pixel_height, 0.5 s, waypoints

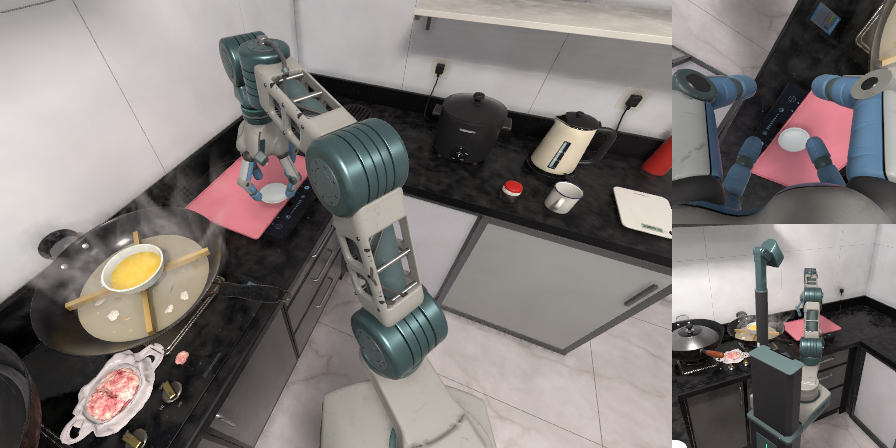R -143 446 521, 0 100 0, -80 0 60, 79, tips 0 -49 158, 49 0 158, 0 49 158, -49 0 158. Base. Head 2 49. Camera 757, 0 75 66, 100 0 0

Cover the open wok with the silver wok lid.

R273181311500500500501t500500500i501500500m500501500r500500500 B382492578 E500500
